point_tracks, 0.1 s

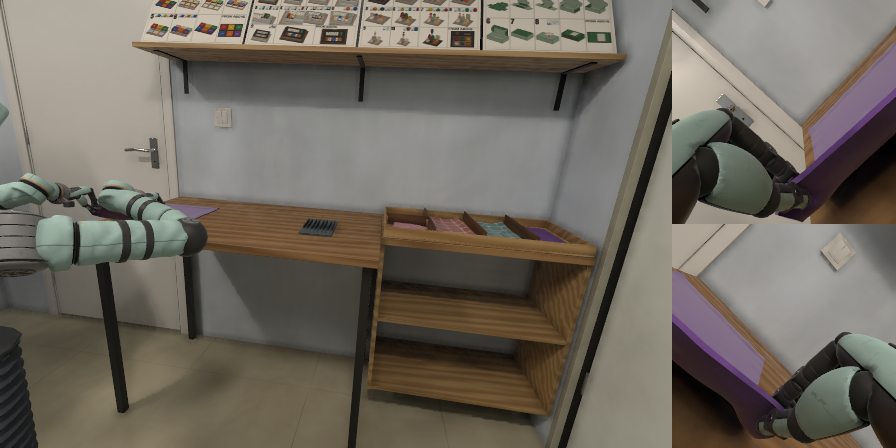R -594 -33 1105, 3 66 75, 16 -74 65, 1, tips 11 29 106, 14 43 106, 4 41 106. L -826 -55 1133, 4 66 75, -16 75 -64, 0, tips 12 -31 106, 15 -43 105, 2 -40 106. Base. Camera 1158, 6 -96 -27
0: (140.7, 186.5, 1.015)
1: (156.1, 215.4, 1.099)
2: (159.2, 210.9, 1.112)
3: (0.011, 0.029, 0.106)
4: (0.014, 0.043, 0.106)
5: (0.004, 0.041, 0.106)
10: (71.9, 180.8, 1.043)
11: (92.4, 209.2, 1.127)
12: (96.1, 205.0, 1.140)
13: (0.012, -0.031, 0.106)
14: (0.015, -0.043, 0.105)
15: (0.002, -0.040, 0.106)
base: (0.000, 0.000, 0.000)

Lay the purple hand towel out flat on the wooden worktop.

0: (138.1, 192.3, 1.005)
1: (154.4, 220.3, 1.090)
2: (157.4, 215.7, 1.103)
3: (0.015, 0.050, 0.099)
4: (0.016, 0.030, 0.101)
5: (0.004, 0.035, 0.103)
10: (68.2, 186.3, 1.032)
11: (89.8, 214.0, 1.118)
12: (93.4, 209.7, 1.130)
13: (0.014, -0.051, 0.099)
14: (0.016, -0.029, 0.100)
15: (0.004, -0.034, 0.103)
